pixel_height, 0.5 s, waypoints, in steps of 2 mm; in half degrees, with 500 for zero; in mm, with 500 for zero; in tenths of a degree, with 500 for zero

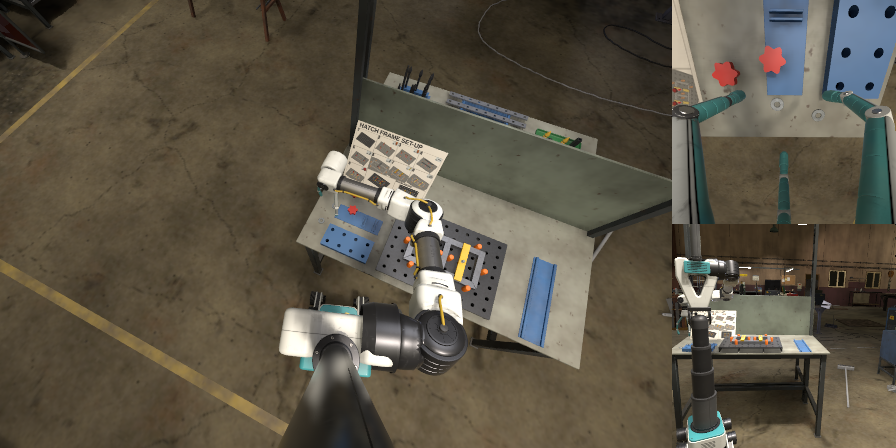R -7 1118 550, 0 100 0, -81 0 -58, 128, tips 0 -71 200, 61 35 200, -61 35 200. Base. Camera 2042, 0 93 36, 100 0 0

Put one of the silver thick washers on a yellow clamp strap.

R334200450500502500459t500522500i481488500m519489500 B500500500
